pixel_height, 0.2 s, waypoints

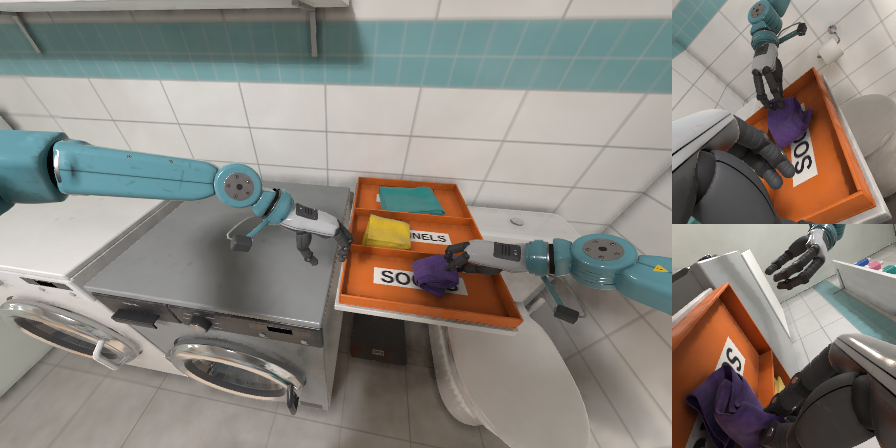R 266 404 330, -27 86 43, -88 -40 25, 0, tips 14 35 125, 22 50 126, 2 50 125. L -17 355 312, 17 98 2, -98 17 -11, 42, tips 15 -18 125, 21 -75 125, 4 -75 125. Base. Head 9 40. Camera 471, 0 65 76, 100 0 0

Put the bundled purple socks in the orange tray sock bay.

R451269052502500508500t505536483i496476487m503489494 L327256116500499502501t500500500i500499500m500500500 B500499500 E496500
